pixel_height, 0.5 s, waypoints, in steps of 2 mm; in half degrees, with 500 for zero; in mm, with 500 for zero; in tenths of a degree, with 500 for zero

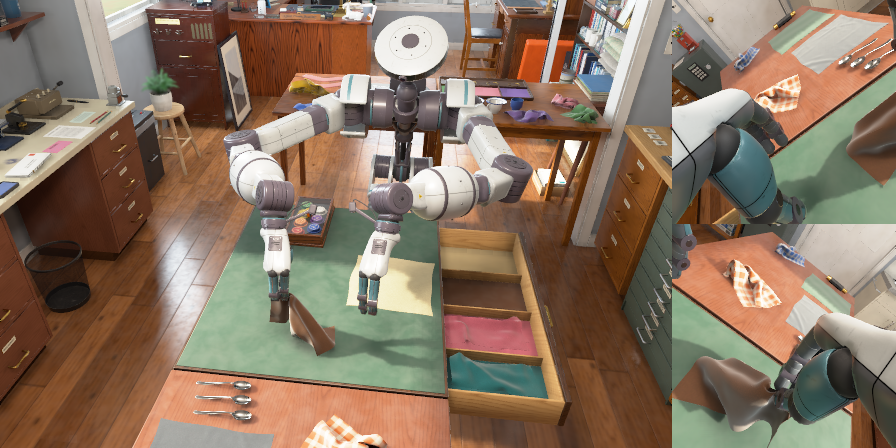R -140 901 1052, 0 100 0, -3 0 -100, 0, tips 21 52 152, 28 70 154, 7 66 153. L 88 886 1020, 0 100 0, 24 0 97, 74, tips 21 -11 153, 30 -105 155, 6 -105 155. Base. Camera 1849, 0 55 84, 100 0 0

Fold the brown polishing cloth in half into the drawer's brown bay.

R267301454500500501500t505533484i501476489m500491495 L353298473500500500510t500505500i500495500m500495500 B500500500
